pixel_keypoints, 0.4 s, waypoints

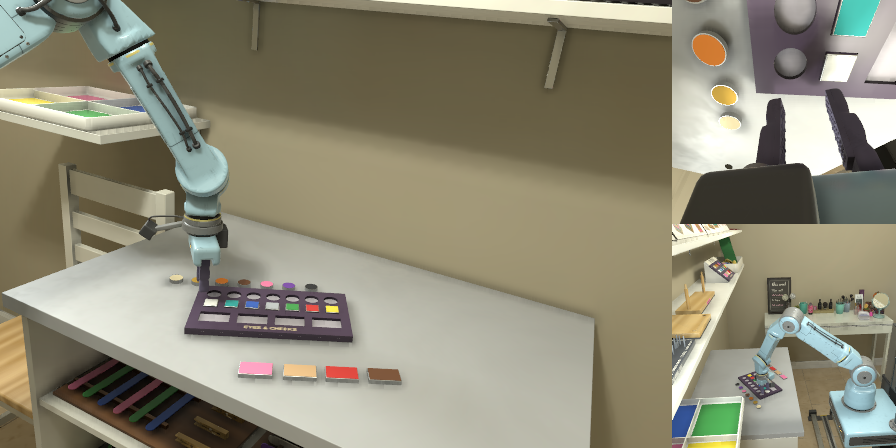R -245 94 945, -10 94 34, 34 35 -87, 32. Camera 478, 10 -94 -34

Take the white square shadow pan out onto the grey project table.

R379492475379576478375596474
